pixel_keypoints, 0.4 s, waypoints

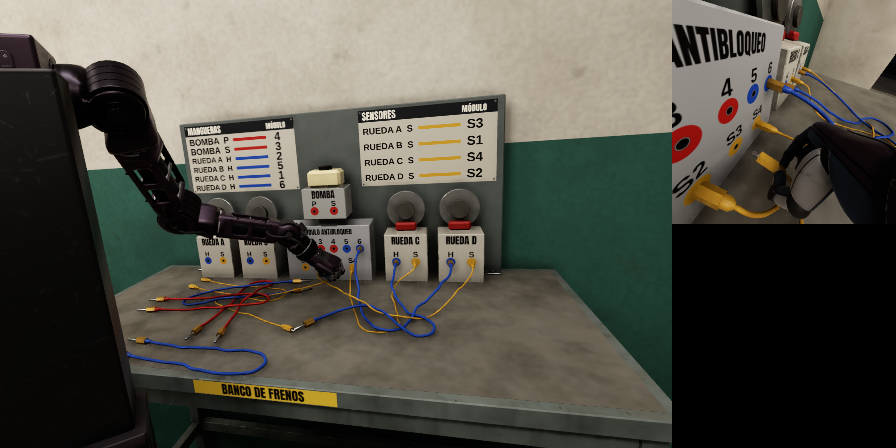R -10 155 1083, 12 77 63, 97 5 -24, 1, tips 16 27 90, 16 43 91, 5 37 53, -8 35 47, -18 35 43. Base. Camera 423, -7 -97 -22

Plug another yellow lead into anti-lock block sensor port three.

R491534508494580507498580509t501512494i502489492m500500500r500500500l501499501 B500500500
